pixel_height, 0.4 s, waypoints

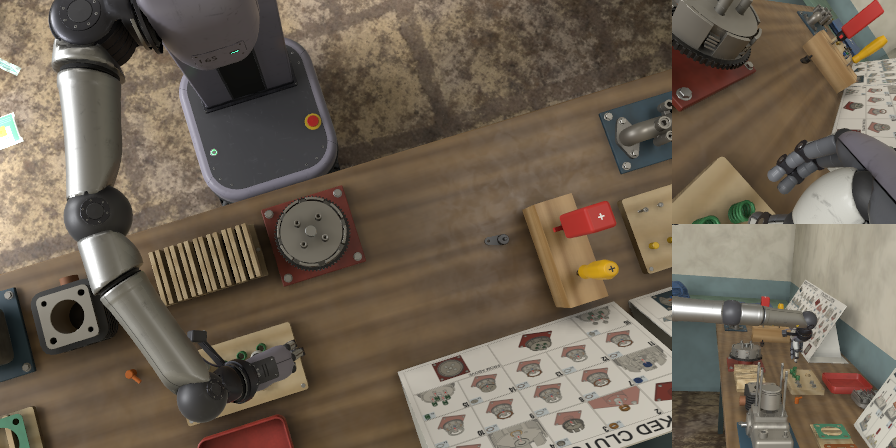R -99 1045 -105, 0 100 0, 95 0 30, 26, tips 13 20 105, 20 59 105, 5 58 105, -8 34 55. Base. Camera 1122, 0 99 11, 100 0 0

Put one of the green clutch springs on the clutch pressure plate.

R278352042499500500501t500500500i501500500m500501500r500500500 B500500500
